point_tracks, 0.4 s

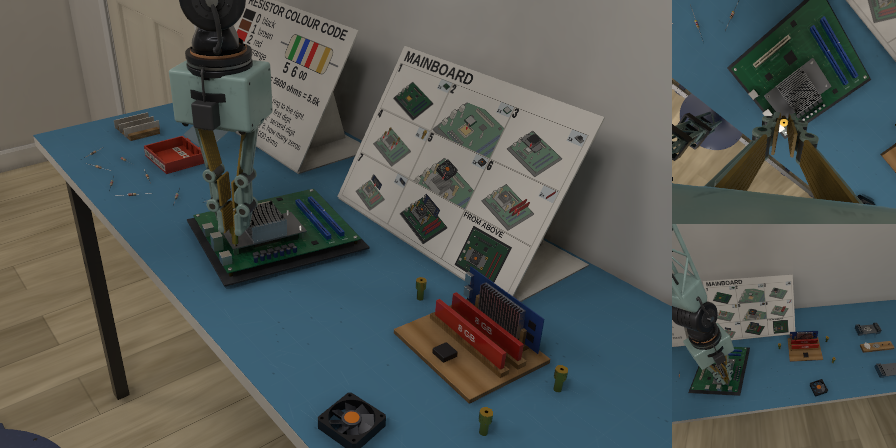R -159 -11 1080, 0 86 51, 94 17 -29, 14. Camera 632, 0 -86 -51
0: (226.1, 144.6, 1.019)
1: (222.5, 213.9, 1.085)
2: (242.4, 217.6, 1.075)

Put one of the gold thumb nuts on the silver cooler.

0: (226.9, 146.6, 1.021)
1: (224.4, 215.8, 1.087)
2: (242.1, 219.1, 1.078)
